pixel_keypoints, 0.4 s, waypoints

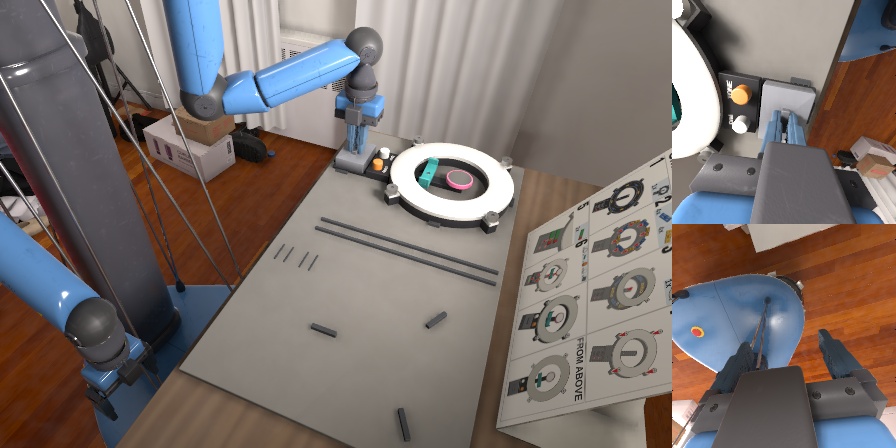R -393 317 872, -3 73 69, -47 60 -65, 94. L 47 -177 1031, -3 73 68, -92 -28 27, 11. Base. Camera 1393, 3 -73 -69

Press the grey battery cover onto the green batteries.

R276695500 L523310501510379503530386499 B500500500
